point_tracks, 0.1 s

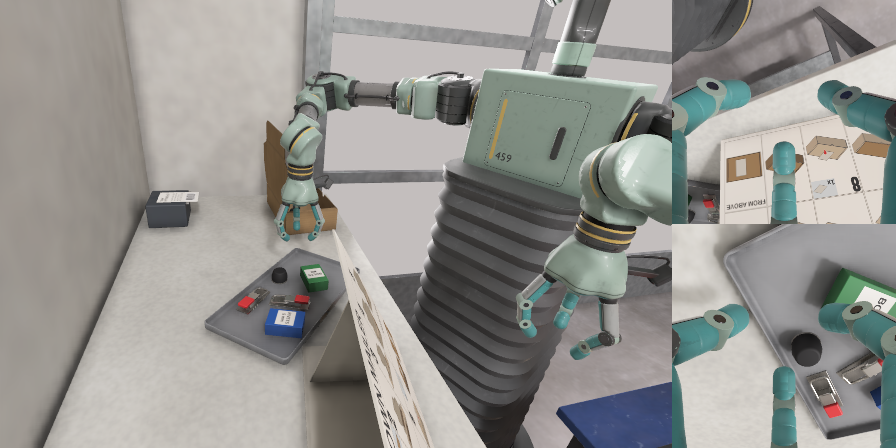R -96 21 942, -8 89 45, 19 45 -87, 54, tips 0 -35 146, 30 17 147, -30 17 146. L 316 154 530, -8 89 45, 36 45 -82, 52, tips 0 34 147, 30 -17 147, -30 -17 147. Base. Camera 549, 8 -89 -44
0: (298.7, 187.0, 0.889)
1: (295.8, 224.6, 0.975)
2: (298.6, 238.2, 0.910)
3: (0.000, -0.035, 0.146)
4: (0.030, 0.017, 0.147)
5: (-0.030, 0.017, 0.146)
10: (588.5, 259.8, 0.477)
11: (578.5, 349.1, 0.501)
12: (535.6, 314.4, 0.560)
13: (0.000, 0.034, 0.147)
14: (0.030, -0.017, 0.147)
15: (-0.030, -0.017, 0.147)
base: (0.000, 0.000, 0.000)

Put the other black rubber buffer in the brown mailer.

0: (285.9, 196.6, 0.844)
1: (286.7, 235.2, 0.931)
2: (283.5, 250.3, 0.865)
3: (0.000, -0.035, 0.147)
5: (-0.030, 0.017, 0.147)
10: (588.8, 259.7, 0.476)
11: (578.9, 349.2, 0.500)
12: (535.6, 314.2, 0.560)
